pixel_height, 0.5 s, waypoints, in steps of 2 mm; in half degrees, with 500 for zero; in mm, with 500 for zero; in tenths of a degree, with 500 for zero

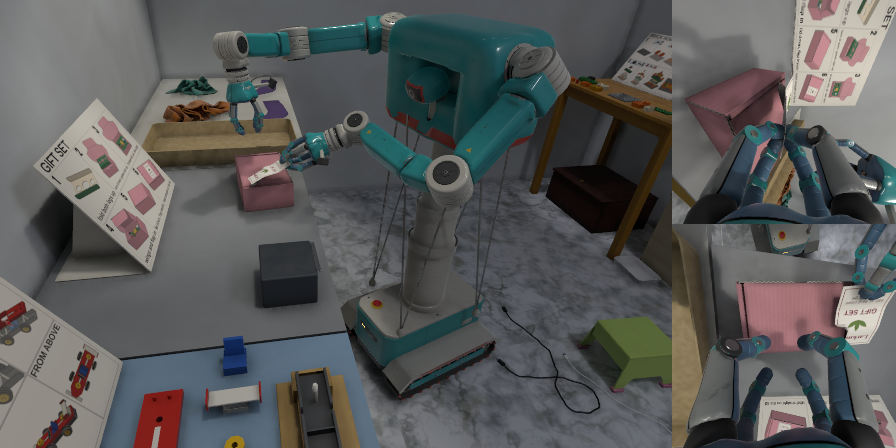R -231 424 1156, 15 99 -7, -48 1 -88, 43, tips 0 -28 123, 28 0 123, 0 28 123, -28 0 123. L -123 477 1055, -90 43 -4, -24 -57 -78, 2, tips 0 7 123, 7 0 122, 0 -8 124, -5 0 123. Base. Camera 1365, 1 54 84, 100 -3 0

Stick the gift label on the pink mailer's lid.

R248127471500500500499t500500499i500500500m500500500r500500500 L274147444501498499498t500493496i491500495m501511494r513500492 B500500500
